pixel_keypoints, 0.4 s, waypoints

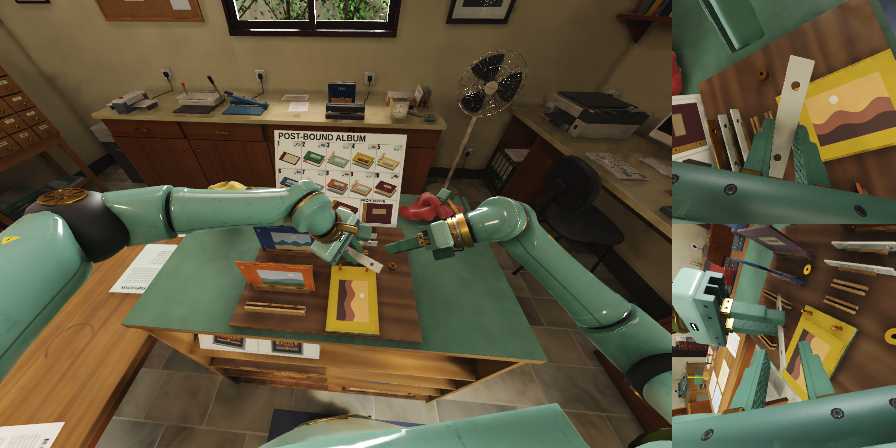R 132 56 506, -83 30 48, 53 10 84, 31. L 46 74 544, 47 50 72, -55 81 -21, 21. Base. Head -7 46. Camera 570, 0 -70 -72

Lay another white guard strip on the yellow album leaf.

R614496573560528563563516561 L504519522514567518517552531 B500500500 E500500
